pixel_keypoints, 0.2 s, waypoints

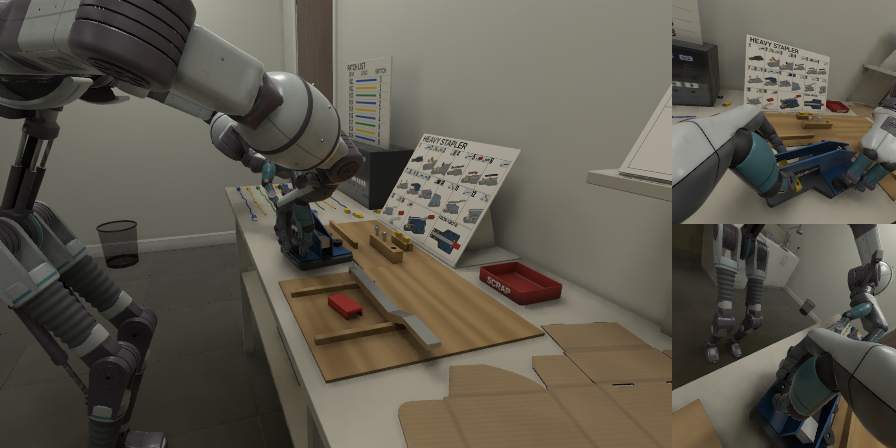R -92 50 990, 0 95 32, -71 -22 67, 25, tips 22 35 153, 34 80 155, 9 80 155. L -137 -66 1164, 21 88 -43, -95 9 -29, 17, tips 21 -32 153, 23 -84 155, 9 -55 93. Camera 385, 0 -96 -30

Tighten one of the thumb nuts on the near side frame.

R459456500466533503455527498t500504500i500495500m500495500 L443410500441464499458461501t500500500i500500500m500500500
